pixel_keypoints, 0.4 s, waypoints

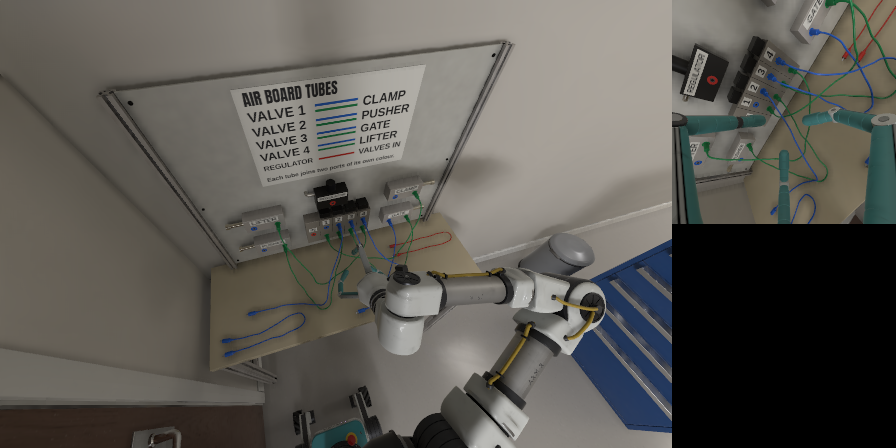R 54 113 727, -22 -27 94, 17 94 31, 57, tips 0 -35 181, 31 18 180, -30 18 181. Base. Head -16 53. Camera 864, 0 -59 -80

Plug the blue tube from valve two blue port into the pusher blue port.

R524588511505548511511576504t500510487i491495487m508495487 B500500500 E500500
